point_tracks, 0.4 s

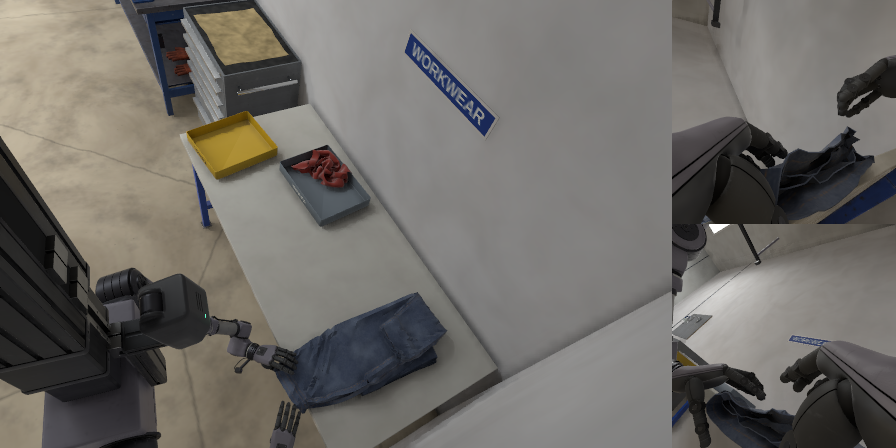R -187 673 1466, 8 -44 89, 22 -87 -45, 96, tips 15 -9 124, 26 102 126, 5 102 125, -16 102 122, -38 96 106. L -186 557 1579, 81 57 16, -44 41 80, 96, tips 15 8 124, 26 -102 125, 5 -102 125, -16 -102 121, -39 -98 105. Base. Camera 2415, 16 -56 -81
0: (274.6, 446.2, 1.359)
1: (279.1, 425.5, 1.492)
2: (284.5, 403.7, 1.440)
3: (0.015, -0.009, 0.124)
4: (0.026, 0.102, 0.126)
5: (0.005, 0.102, 0.125)
6: (-0.016, 0.102, 0.122)
7: (-0.038, 0.096, 0.106)
10: (259.2, 354.1, 1.559)
11: (280.6, 372.3, 1.625)
12: (291.3, 368.5, 1.533)
13: (0.015, 0.008, 0.124)
14: (0.026, -0.102, 0.125)
15: (0.005, -0.102, 0.125)
16: (-0.016, -0.102, 0.121)
17: (-0.039, -0.098, 0.105)
base: (0.000, 0.000, 0.000)

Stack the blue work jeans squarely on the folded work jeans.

0: (274.7, 446.2, 1.359)
1: (279.3, 425.5, 1.492)
2: (284.7, 403.7, 1.440)
4: (0.025, 0.101, 0.125)
7: (-0.039, 0.099, 0.104)
10: (259.2, 353.5, 1.555)
11: (281.2, 371.7, 1.615)
12: (290.9, 368.1, 1.533)
13: (0.015, 0.002, 0.124)
14: (0.025, -0.096, 0.126)
15: (0.005, -0.097, 0.125)
16: (-0.015, -0.094, 0.121)
17: (-0.038, -0.093, 0.108)
